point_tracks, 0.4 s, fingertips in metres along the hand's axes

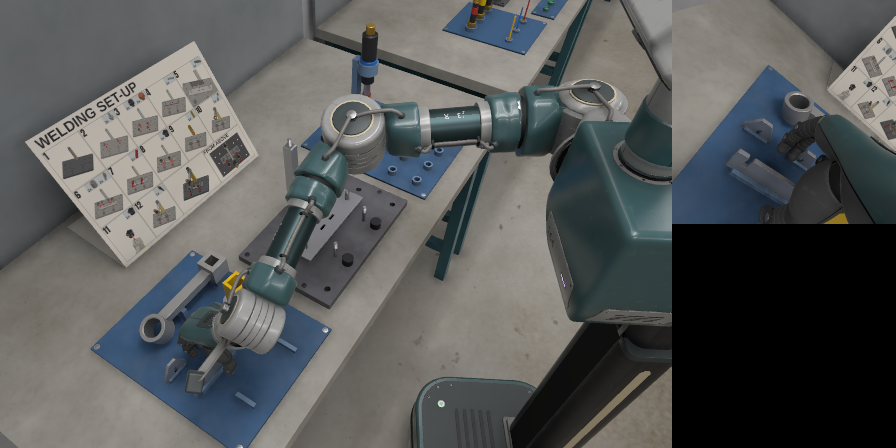R -211 228 875, 0 66 75, -84 -40 35, 58, tips 15 10 125, 24 83 126, 6 82 126, -10 40 66, -21 39 59. Base. Camera 860, 1 -65 -76
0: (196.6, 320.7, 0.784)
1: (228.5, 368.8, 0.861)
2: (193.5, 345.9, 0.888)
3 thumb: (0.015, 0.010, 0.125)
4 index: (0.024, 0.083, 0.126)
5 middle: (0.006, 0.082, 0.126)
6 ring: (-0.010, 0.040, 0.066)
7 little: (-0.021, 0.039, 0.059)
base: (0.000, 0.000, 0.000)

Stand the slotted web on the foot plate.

0: (197.8, 324.1, 0.791)
1: (223.2, 367.5, 0.873)
2: (200.2, 352.6, 0.891)
3 thumb: (0.015, 0.024, 0.125)
4 index: (0.024, 0.071, 0.126)
5 middle: (0.006, 0.069, 0.126)
7 little: (-0.021, 0.039, 0.060)
